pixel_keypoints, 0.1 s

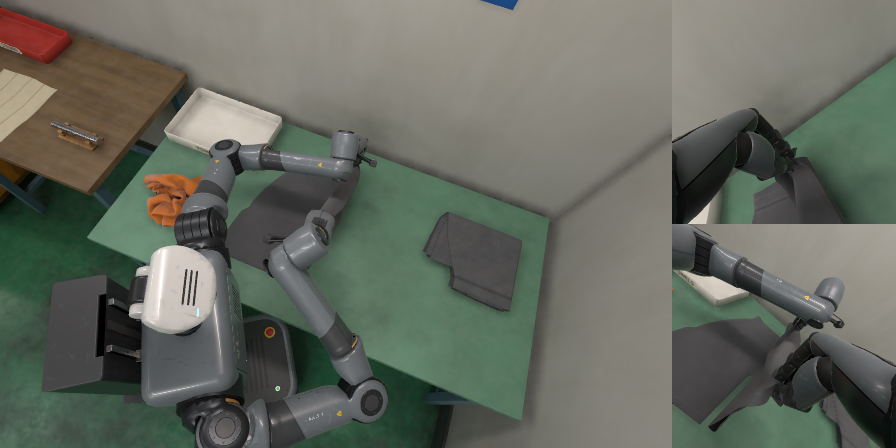R -59 32 955, -8 44 90, 28 -85 44, 0, tips 16 34 124, 24 50 124, 6 51 125, -13 48 121. L 68 -208 1208, -5 45 89, -37 82 -43, 0, tips 16 -39 125, 24 -53 126, 6 -55 125, -13 -48 121. Base. Camera 1162, 8 -44 -90

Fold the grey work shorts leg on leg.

R477486502t504529487i499486493m500490495r500500500 L520368502517408501519401501t505467485i498520491m500509496r500500500
